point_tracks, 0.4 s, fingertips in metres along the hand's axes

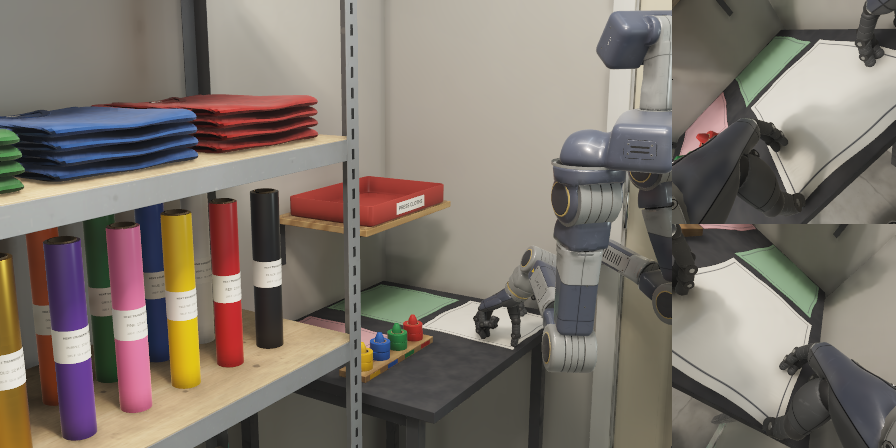R 522 231 2157, 2 97 23, -80 -12 59, 68, tips 15 5 125, 24 88 126, 7 88 125, -10 40 65, -21 39 59. L 390 270 1997, 2 97 22, 68 15 -72, 68, tips 15 -5 124, 23 -88 125, 6 -87 125, -10 -40 66, -22 -39 60. Base. Camera 1490, -2 -97 -22
0: (538.9, 267.7, 2.130)
1: (553.5, 315.6, 2.132)
2: (521.4, 309.4, 2.183)
3 thumb: (0.015, 0.005, 0.125)
4 index: (0.024, 0.088, 0.126)
5 middle: (0.007, 0.088, 0.125)
6 ring: (-0.010, 0.040, 0.065)
7 little: (-0.021, 0.039, 0.059)
10: (499.8, 288.0, 1.970)
11: (513.6, 340.8, 1.965)
12: (483.5, 331.5, 2.028)
13 thumb: (0.015, -0.005, 0.124)
14 index: (0.023, -0.088, 0.125)
15 middle: (0.006, -0.087, 0.125)
16 ring: (-0.010, -0.040, 0.066)
17 little: (-0.022, -0.039, 0.060)
base: (0.000, 0.000, 0.000)

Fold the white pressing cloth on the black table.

0: (538.9, 268.6, 2.132)
1: (552.1, 316.2, 2.135)
2: (523.4, 310.8, 2.181)
3 thumb: (0.015, 0.011, 0.125)
4 index: (0.024, 0.085, 0.126)
5 middle: (0.007, 0.084, 0.126)
7 little: (-0.021, 0.039, 0.058)
10: (499.5, 288.8, 1.971)
11: (505.7, 339.2, 1.982)
12: (491.2, 334.8, 2.012)
13 thumb: (0.017, -0.039, 0.119)
14 index: (0.022, -0.071, 0.125)
15 middle: (0.006, -0.071, 0.123)
16 ring: (-0.010, -0.040, 0.063)
17 little: (-0.021, -0.039, 0.057)
